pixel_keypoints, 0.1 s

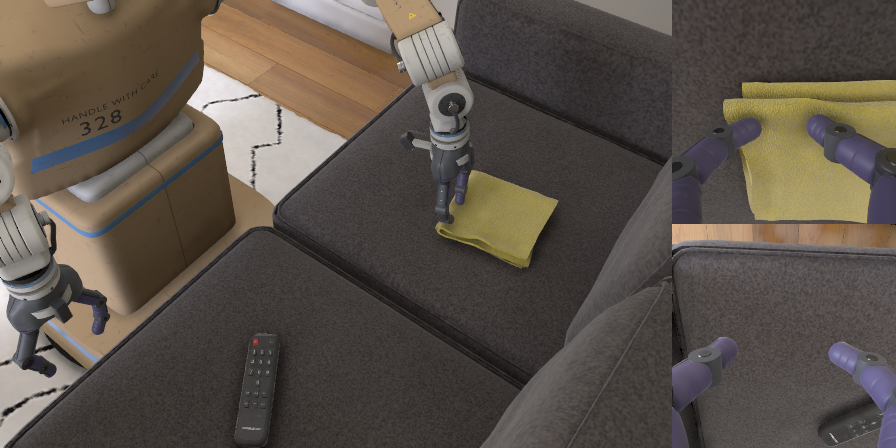R -346 161 924, 1 65 76, 62 -60 50, 62, tips 0 -40 146, 0 39 147. L 201 -29 1192, 16 70 70, 47 -68 57, 30, tips 0 23 146, 0 -23 147. Camera 942, -1 -65 -76

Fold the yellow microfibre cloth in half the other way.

R208603500211715499264647501t500500500i500500500 L621382481633450482620483479t500500500i500500500
